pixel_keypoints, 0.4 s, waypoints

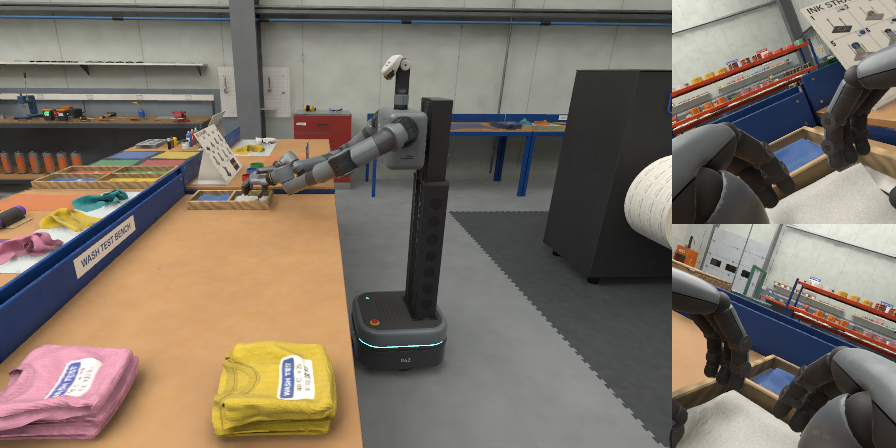R -381 -175 2012, -33 94 -8, -89 -34 -32, 41, tips 17 18 124, 26 76 125, 6 76 124, -15 76 121. L -383 -147 1934, -36 68 64, 90 44 4, 42, tips 17 -17 123, 26 -76 124, 6 -76 124, -15 -76 121. Base. Camera 606, 1 -94 -35

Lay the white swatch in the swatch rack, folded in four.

R432410500430447500418441500t500500500i500500500m500500500r500500500 L426422500427455500415447500t500500500i500500501m500500500r500500500 B500500500
